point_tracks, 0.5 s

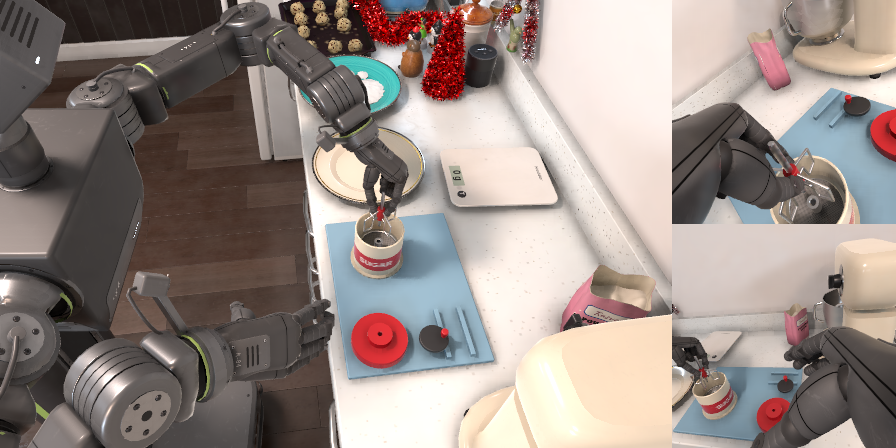R -62 95 573, 5 -16 99, 100 1 -5, 81, tips 13 -10 103, 18 89 104, 3 90 105, -11 90 102, -24 88 86. L 76 -26 856, -8 84 53, -97 -19 16, 2, tips 13 -29 105, 13 -49 106, 5 -38 53, -8 -36 47, -18 -35 43. Base. Camera 784, 0 -64 -77
0: (257.6, 351.5, 0.455)
1: (234.8, 306.9, 0.576)
2: (324.3, 308.7, 0.570)
3: (0.013, -0.010, 0.103)
4: (0.018, 0.089, 0.104)
5: (0.003, 0.090, 0.105)
6: (-0.011, 0.090, 0.102)
7: (-0.024, 0.088, 0.086)
10: (390.7, 140.8, 0.792)
11: (374.2, 206.4, 0.858)
12: (387.2, 208.9, 0.854)
13: (0.013, -0.029, 0.105)
14: (0.013, -0.049, 0.106)
15: (0.005, -0.038, 0.053)
16: (-0.008, -0.036, 0.047)
17: (-0.018, -0.035, 0.043)
base: (0.000, 0.000, 0.000)

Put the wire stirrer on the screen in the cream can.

0: (257.7, 351.5, 0.455)
1: (234.9, 306.9, 0.576)
2: (324.4, 308.7, 0.570)
10: (390.8, 146.6, 0.802)
11: (375.1, 211.2, 0.867)
12: (386.8, 213.5, 0.864)
13: (0.014, -0.039, 0.101)
14: (0.014, -0.039, 0.103)
15: (0.005, -0.037, 0.053)
16: (-0.008, -0.035, 0.048)
